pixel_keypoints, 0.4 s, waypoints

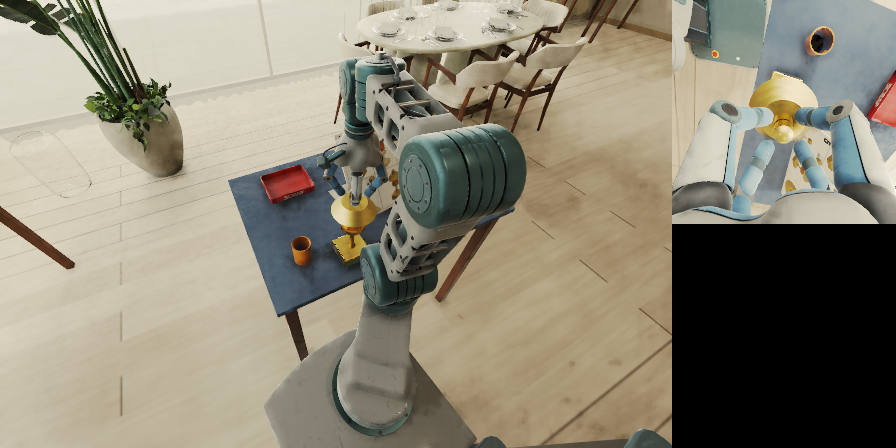R 46 -82 690, 0 64 77, 3 -77 64, 44, tips 0 -31 157, 32 0 157, 0 31 157, -31 0 157. Base. Camera 744, 0 -64 -77

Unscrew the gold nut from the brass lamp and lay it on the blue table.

R521386499507458508529439490t500500500i500500500m500500500r499500499 B500500500
